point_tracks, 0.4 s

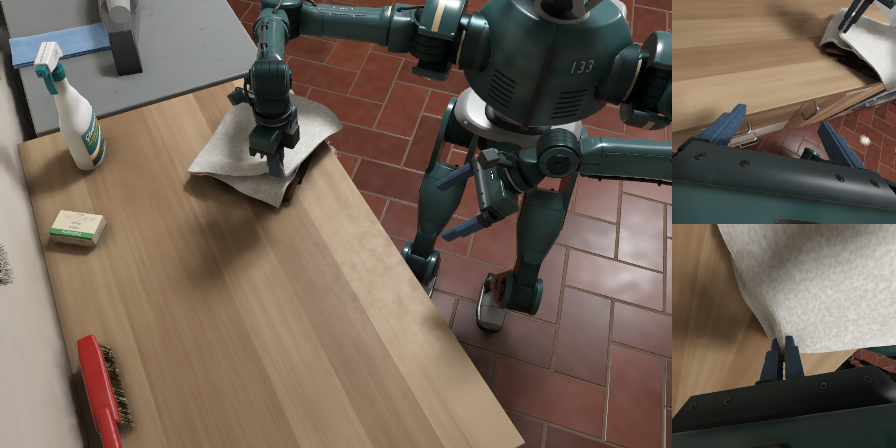R -116 -108 1152, -3 64 77, 37 -71 60, 5. L 195 -26 1041, -72 40 57, 2 -80 60, 101. Camera 940, 2 -60 -80
0: (272.2, 119.3, 1.060)
1: (272.5, 171.4, 1.145)
2: (278.1, 162.9, 1.160)
10: (506.5, 177.6, 0.973)
11: (443.0, 181.9, 1.077)
12: (449.3, 236.3, 1.005)

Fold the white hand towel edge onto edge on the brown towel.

0: (267.7, 119.6, 1.067)
1: (269.3, 171.7, 1.151)
2: (273.7, 163.3, 1.167)
10: (506.5, 177.6, 0.973)
11: (443.0, 181.9, 1.077)
12: (449.4, 236.3, 1.005)
